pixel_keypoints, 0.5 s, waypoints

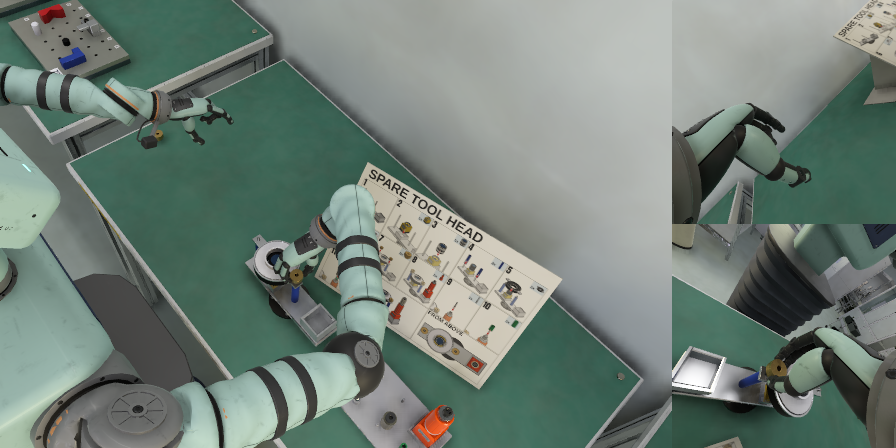R -76 98 1054, -10 55 83, -95 19 -24, 20, tips 13 24 104, 20 57 105, 5 55 105. L -257 -199 1147, 35 43 83, -83 56 5, 42, tips 13 -2 104, 12 -76 105, 5 -37 62. Base. Camera 1080, 10 -55 -83

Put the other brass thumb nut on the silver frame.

R463529507466573505454578508t501510497i499496499m500495498 L346307500366374500392346500t500500500i500501500m500500500 B500500500
